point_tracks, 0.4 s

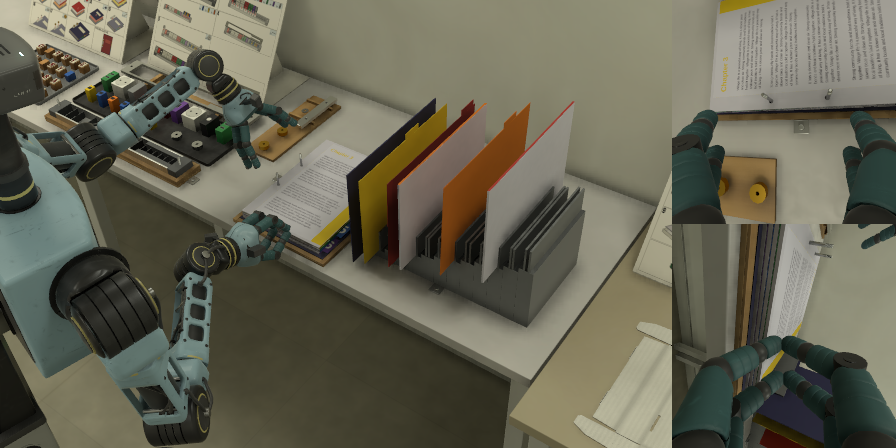R -116 11 1717, 64 -30 71, -4 -94 -35, 0, tips 18 -8 129, 19 5 128, -19 6 129, -19 -7 129. L -146 -180 1876, 58 69 43, -58 72 -38, 112, tips 19 66 131, 19 -66 131, -19 -66 131, -19 66 131. Base. Camera 1211, -7 -74 -67
0: (234.7, 247.5, 1.632)
1: (278.0, 233.2, 1.721)
2: (277.3, 224.0, 1.714)
3: (0.018, -0.008, 0.129)
4: (0.019, 0.005, 0.128)
5: (-0.019, 0.006, 0.129)
6: (-0.019, -0.007, 0.129)
10: (234.4, 100.2, 1.825)
11: (250.4, 162.0, 1.851)
12: (286.8, 121.0, 1.901)
13: (0.019, 0.066, 0.131)
14: (0.019, -0.066, 0.131)
15: (-0.019, -0.066, 0.131)
16: (-0.019, 0.066, 0.131)
base: (0.000, 0.000, 0.000)

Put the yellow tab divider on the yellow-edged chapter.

0: (259.5, 256.5, 1.595)
1: (307.4, 237.4, 1.670)
2: (301.1, 225.2, 1.669)
3: (0.018, -0.012, 0.131)
4: (0.019, 0.012, 0.131)
5: (-0.019, 0.012, 0.131)
6: (-0.019, -0.012, 0.131)
10: (234.6, 100.3, 1.825)
11: (250.6, 162.0, 1.852)
12: (287.0, 121.1, 1.901)
